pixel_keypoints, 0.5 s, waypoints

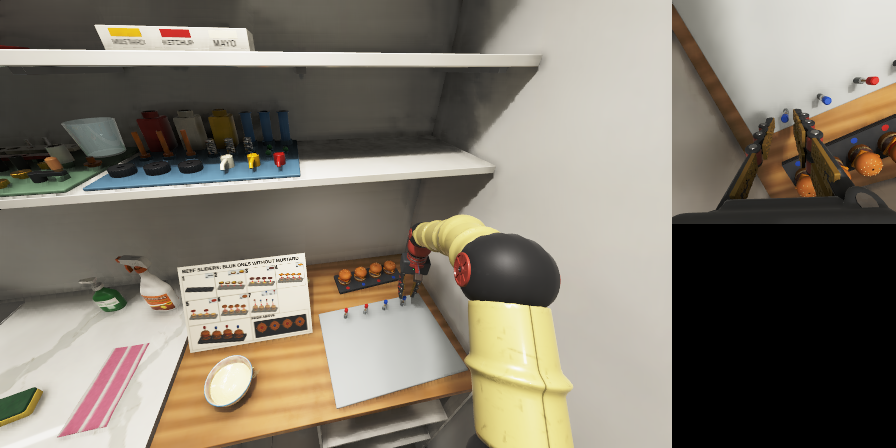R 274 262 868, 0 82 57, -99 -9 12, 30. Base. Camera 807, 0 -82 -57

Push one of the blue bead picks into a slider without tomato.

R574568502576601502563599502 B500500500
